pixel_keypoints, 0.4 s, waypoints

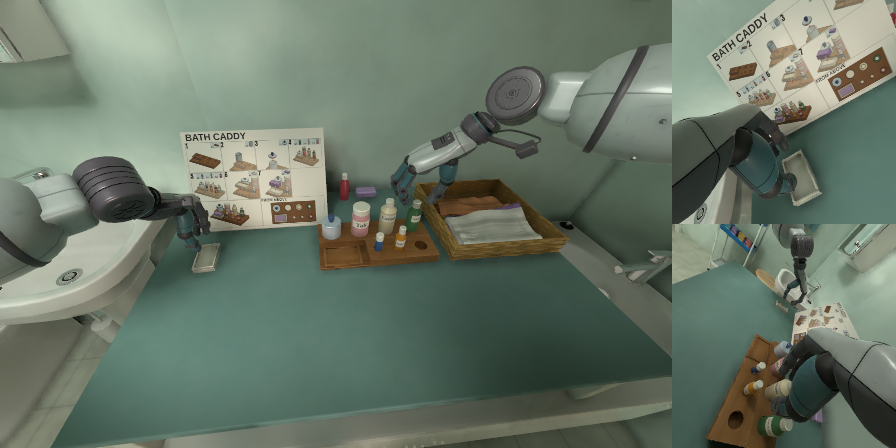R 200 -65 581, 1 64 77, -100 -4 5, 40, tips 21 28 154, 30 88 154, 5 88 155. L -360 35 629, 0 76 66, 17 65 -75, 41, tips 22 -27 153, 30 -88 155, 5 -89 154. Base. Head -6 41. Camera 528, 0 -75 -66

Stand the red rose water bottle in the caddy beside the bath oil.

R596395501591459501569458500t500500500i500500500m500500500 L359456521373525514380500522t500500500i500500500m500501500 B500500521
